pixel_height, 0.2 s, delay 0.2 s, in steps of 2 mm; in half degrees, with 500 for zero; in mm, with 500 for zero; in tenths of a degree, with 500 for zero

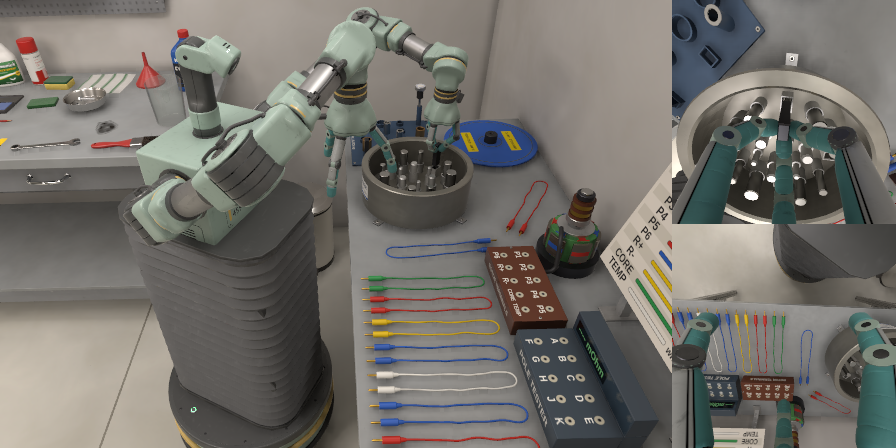R 15 544 853, 0 100 0, 45 0 89, 142, tips 0 -82 147, 71 41 147, -71 41 147. L 261 727 1240, -4 100 6, 99 5 -15, 7, tips 0 12 145, 13 -6 145, -7 -4 144. Base. Camera 1707, -2 63 78, 100 2 0

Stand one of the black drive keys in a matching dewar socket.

R350168581500500500500 L436149486499501498493t502487493i483515487m503501499 B500500500
